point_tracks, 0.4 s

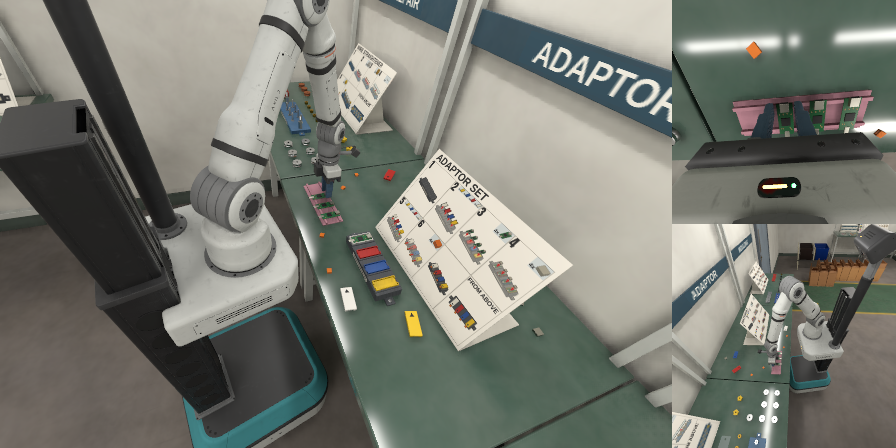R -32 -114 1039, -8 71 70, 36 67 -64, 29. Base. Camera 1480, 7 -71 -70
0: (327.7, 160.0, 0.955)
1: (323.3, 185.7, 1.055)
2: (328.1, 194.2, 1.024)
base: (0.000, 0.000, 0.000)

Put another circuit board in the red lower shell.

0: (327.5, 160.7, 0.956)
1: (322.8, 185.2, 1.060)
2: (328.6, 195.7, 1.022)
